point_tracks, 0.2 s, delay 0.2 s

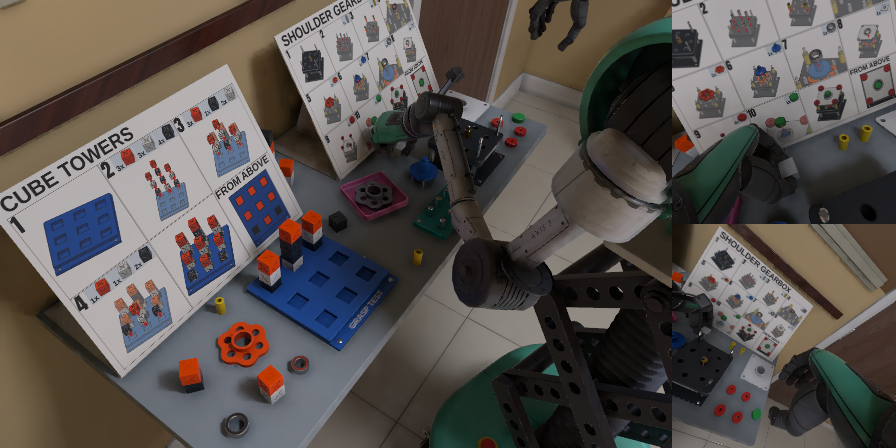R 410 -357 1042, -8 65 75, -74 -54 39, 40, tips 15 19 124, 21 74 125, 4 74 125, -12 75 122, -27 77 109. L 130 -162 1142, 17 46 87, 83 41 -38, 12, tips 15 -28 125, 15 -65 126, 6 -43 74, -10 -40 66, -21 -39 59. Camera 1519, 1 -70 -71
0: (574.6, -25.3, 0.952)
1: (563.0, 43.5, 1.031)
2: (535.0, 30.7, 1.054)
3: (0.015, 0.019, 0.124)
4: (0.021, 0.074, 0.125)
5: (0.004, 0.074, 0.125)
6: (-0.012, 0.075, 0.122)
7: (-0.027, 0.077, 0.109)
10: (392.4, 109.7, 1.037)
11: (403.6, 148.8, 1.136)
12: (390.4, 143.5, 1.148)
13: (0.015, -0.028, 0.125)
14: (0.015, -0.065, 0.126)
15: (0.006, -0.043, 0.074)
16: (-0.010, -0.040, 0.066)
17: (-0.021, -0.039, 0.059)

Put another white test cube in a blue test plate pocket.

0: (574.6, -25.3, 0.952)
1: (563.2, 43.6, 1.030)
2: (534.9, 30.7, 1.054)
4: (0.021, 0.075, 0.125)
10: (394.1, 105.9, 1.029)
11: (402.9, 144.5, 1.130)
12: (394.4, 141.2, 1.137)
13: (0.016, -0.042, 0.120)
14: (0.017, -0.050, 0.122)
15: (0.006, -0.043, 0.071)
16: (-0.010, -0.040, 0.063)
17: (-0.021, -0.039, 0.057)
